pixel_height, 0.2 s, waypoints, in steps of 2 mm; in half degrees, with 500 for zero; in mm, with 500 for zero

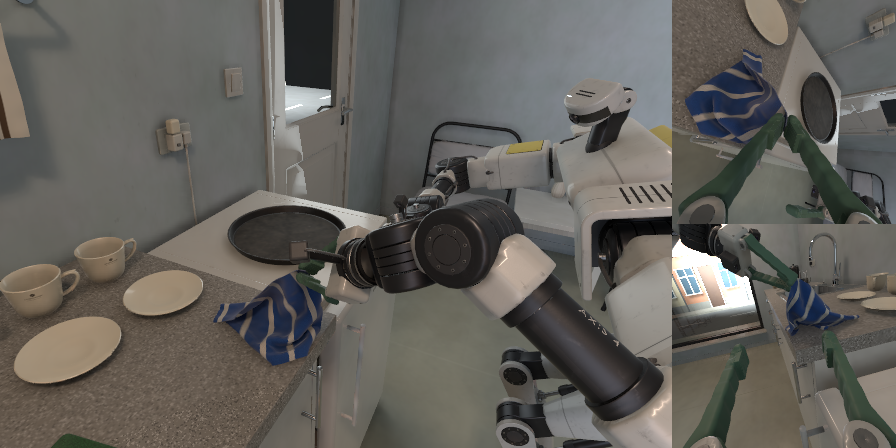R 89 440 677, -56 5 -83, -83 0 56, 100. L -32 369 545, -49 57 66, 19 -67 72, 1. Camera 1412, 2 45 89, 100 -4 0

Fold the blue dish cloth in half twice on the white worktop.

R370267486 L295257536478510510499
